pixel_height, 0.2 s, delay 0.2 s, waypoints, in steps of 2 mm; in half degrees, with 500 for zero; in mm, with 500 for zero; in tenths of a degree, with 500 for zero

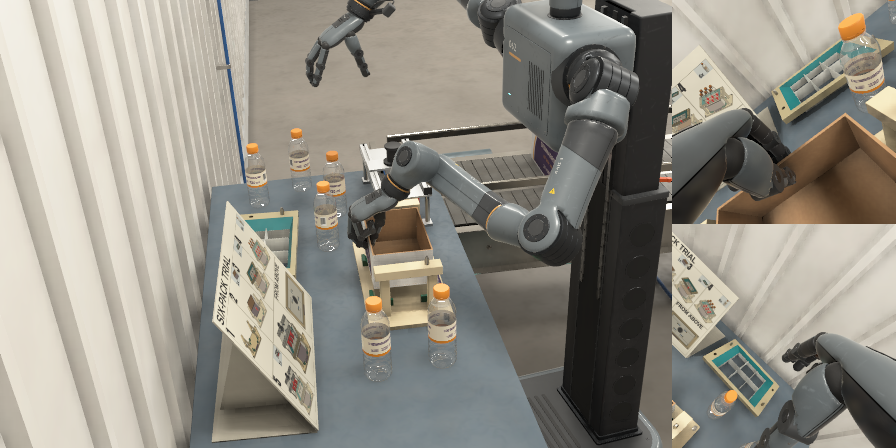R -42 655 1811, 0 100 0, -97 0 -24, 96, tips 17 -13 122, 29 106 123, 6 107 125, -18 107 121. L -3 960 1597, -2 100 2, 100 2 6, 0, tips 17 -41 123, 24 -54 125, 6 -54 124, -14 -43 56. Base. Camera 1877, -4 50 87, 100 8 0

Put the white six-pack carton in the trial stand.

R339074611500500500500 L369245451t505472486i499516493m500512494r500500500 B500500500
